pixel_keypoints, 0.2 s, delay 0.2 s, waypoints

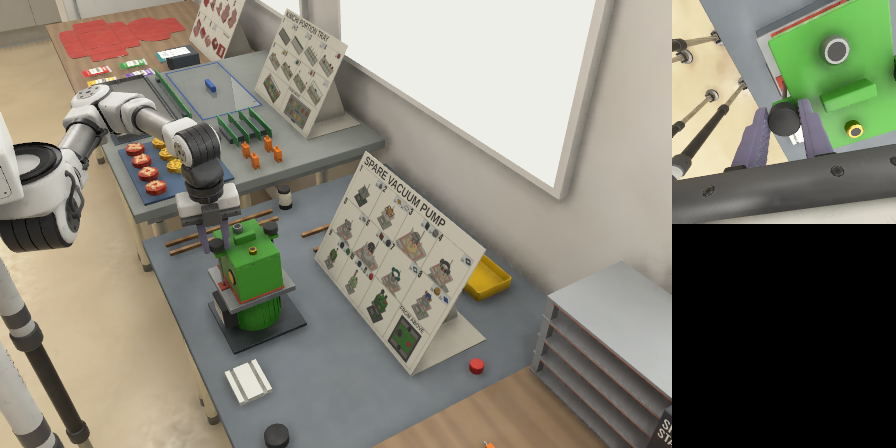R -237 40 1165, 3 79 61, 95 -21 24, 29. Base. Camera 953, -3 -80 -60

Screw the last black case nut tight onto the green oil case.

R372454498377528506385531489 B500500500
